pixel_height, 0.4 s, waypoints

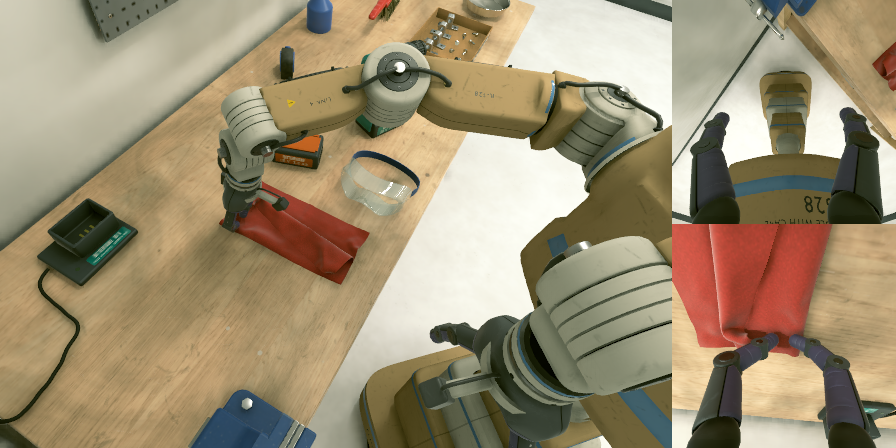R -136 689 476, -16 98 11, -41 3 -91, 12, tips 0 -15 146, 0 14 146. L 173 432 84, 0 100 0, -27 0 96, 126, tips 0 75 146, 0 -74 147. Camera 709, 7 82 56, 100 -9 0

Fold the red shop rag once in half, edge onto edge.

R239218017500500500501t500500500i500500500 L468403277500500500500
